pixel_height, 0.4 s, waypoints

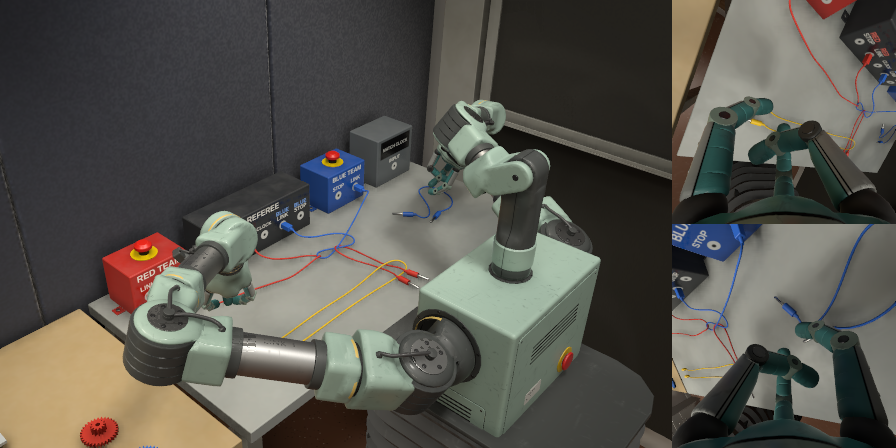R 254 921 1691, -54 84 6, 84 54 -9, 34, tips 0 28 103, 20 12 147, -20 11 147. L -212 862 1124, -15 87 47, -26 -50 83, 33, tips 0 -29 102, 20 -11 147, -19 -11 147. Base. Camera 1027, 0 53 85, 100 -1 0

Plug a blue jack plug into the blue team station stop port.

R408209020500503494499t500500500i500500500m500500500 L224294166500500500499i500500500m500500500 B500500500
